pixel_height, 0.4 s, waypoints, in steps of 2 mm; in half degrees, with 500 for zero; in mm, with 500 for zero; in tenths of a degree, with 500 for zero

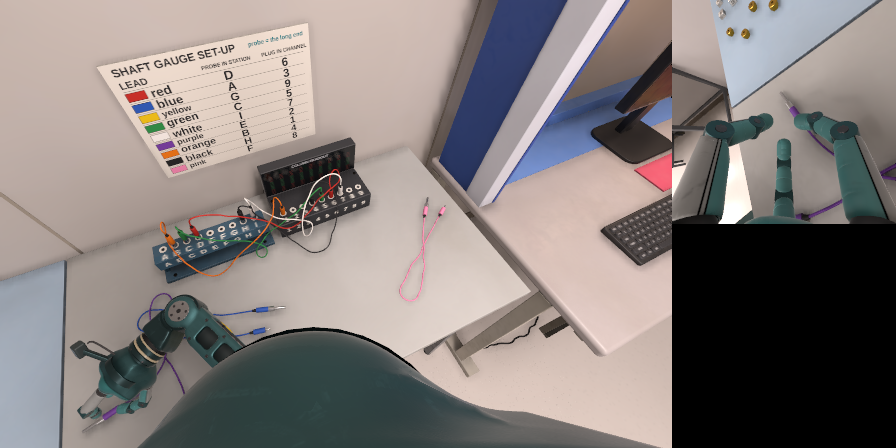R -447 712 56, -58 71 -41, 38 68 63, 30, tips 0 -24 152, 20 11 152, -20 12 153. Base. Camera 1646, 0 83 56, 100 0 0

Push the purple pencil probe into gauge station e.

R117398464475519494499i501501500m500500500 B500500500
